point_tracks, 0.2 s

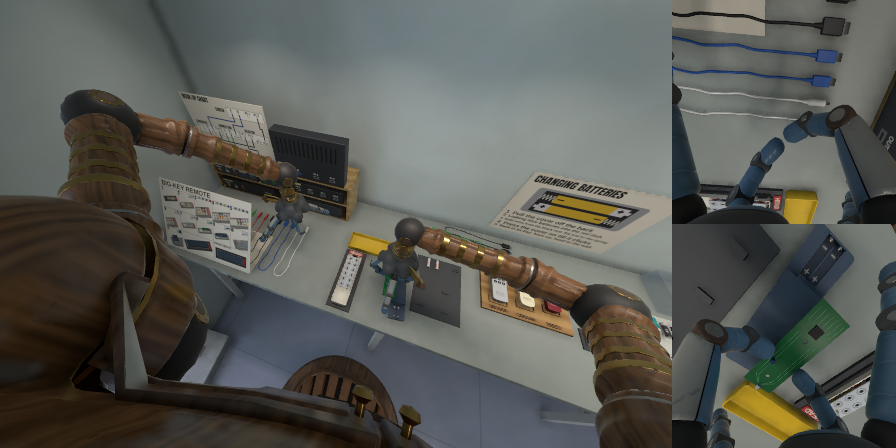R 211 198 846, 2 62 78, -94 -26 23, 38, tips 0 -28 162, 135 0 166, -1 29 162, -138 0 164. L -167 16 955, 0 62 78, -50 -68 54, 7, tips 0 13 163, 146 0 158, 0 -13 163, -146 0 158. Base. Head 20 52. Camera 839, 0 -62 -79
0: (397.1, 259.8, 0.752)
1: (398.4, 277.9, 0.840)
2: (383.3, 273.2, 0.852)
3: (0.000, -0.028, 0.162)
4: (0.135, 0.000, 0.166)
5: (-0.001, 0.029, 0.162)
6: (-0.138, 0.000, 0.164)
10: (291.7, 207.6, 0.862)
11: (294.7, 224.5, 0.963)
12: (297.2, 228.8, 0.948)
13: (0.000, 0.013, 0.163)
14: (0.146, 0.000, 0.158)
15: (0.000, -0.013, 0.163)
16: (-0.146, 0.000, 0.158)
base: (0.000, 0.000, 0.000)
head: (0.349, 0.900)

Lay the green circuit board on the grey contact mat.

0: (385.5, 257.9, 0.757)
1: (387.3, 275.9, 0.845)
2: (373.3, 271.3, 0.858)
4: (0.135, 0.000, 0.167)
5: (-0.001, 0.027, 0.162)
6: (-0.140, 0.000, 0.163)
15: (0.000, -0.014, 0.163)
16: (-0.145, 0.000, 0.158)
head: (0.347, 0.900)
